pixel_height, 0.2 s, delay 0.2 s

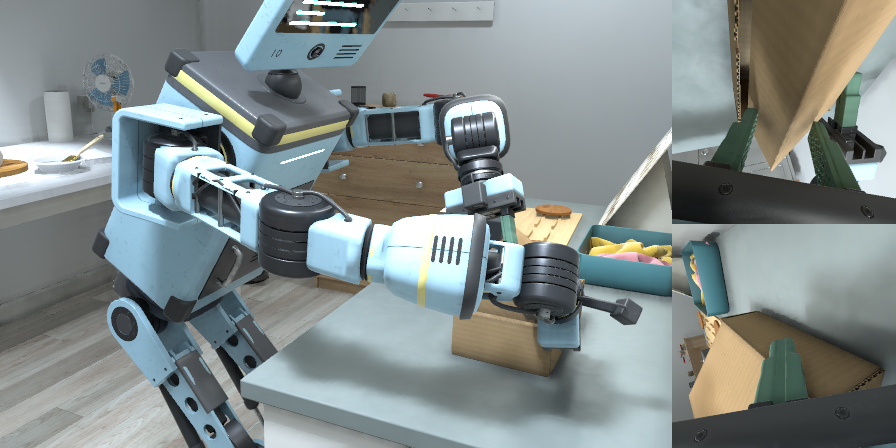R 330 383 871, 42 57 71, -10 80 -59, 0. L 235 317 941, 6 82 -57, 80 -38 -46, 49. Base. Camera 447, 0 27 96, 100 -1 0

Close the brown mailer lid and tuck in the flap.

R567322063500500500504 L492266122496499493499 B500500500
